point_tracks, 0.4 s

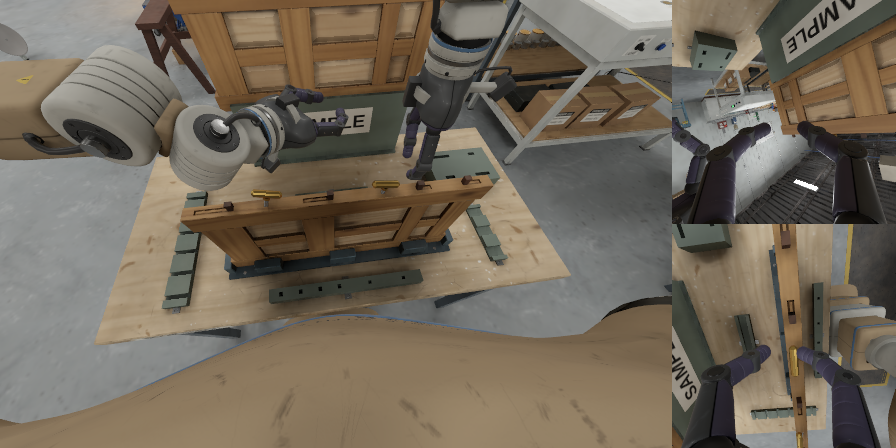R 127 -107 381, 0 47 88, -1 88 -47, 30, tips 0 -24 146, 0 23 147. L -14 -206 392, 50 -55 66, -78 -61 8, 30, tips 0 24 146, 0 -23 147. Base. Camera 610, 0 -48 -88
0: (438.4, 89.6, 0.275)
1: (407.3, 149.4, 0.393)
2: (411.6, 171.3, 0.369)
3: (0.000, -0.024, 0.146)
4: (0.000, 0.023, 0.147)
10: (281.3, 122.6, 0.312)
11: (315.6, 96.8, 0.394)
12: (338.0, 113.2, 0.390)
13: (0.000, 0.024, 0.146)
14: (0.000, -0.023, 0.147)
base: (0.000, 0.000, 0.000)

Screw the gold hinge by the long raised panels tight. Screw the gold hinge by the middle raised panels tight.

0: (438.9, 90.1, 0.276)
1: (407.7, 149.6, 0.394)
2: (411.9, 171.5, 0.370)
3: (0.000, -0.024, 0.147)
10: (264.1, 101.0, 0.278)
11: (301.9, 108.4, 0.387)
12: (319.5, 131.1, 0.384)
